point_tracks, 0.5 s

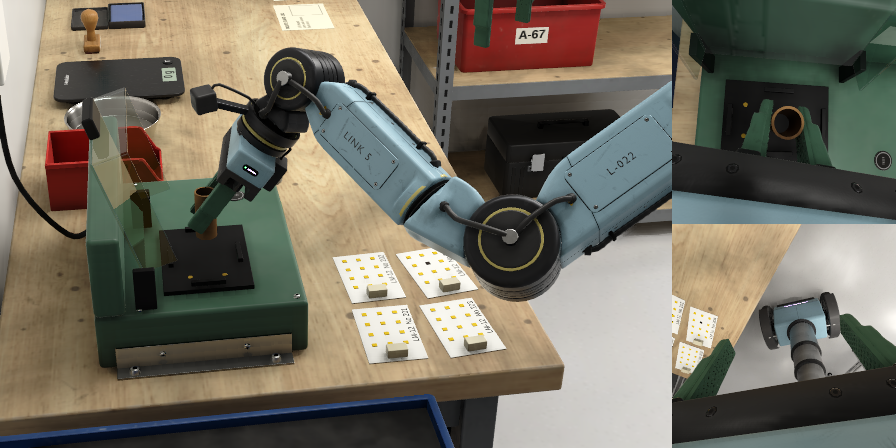R 230 -273 1538, -2 86 50, 57 -40 71, 110. L -158 -11 1313, -59 71 39, -2 -50 87, 24. Camera 789, 2 -86 -50
0: (510.7, -62.7, 1.477)
1: (479.5, 37.6, 1.492)
2: (523.8, 11.2, 1.584)
10: (258.4, 138.1, 1.266)
11: (202.0, 204.3, 1.332)
12: (198.9, 222.7, 1.294)

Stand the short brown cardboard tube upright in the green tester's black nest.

0: (510.7, -62.8, 1.477)
1: (479.5, 37.5, 1.492)
2: (523.8, 11.1, 1.584)
10: (257.1, 149.9, 1.274)
11: (200.9, 215.6, 1.338)
12: (198.0, 233.2, 1.302)
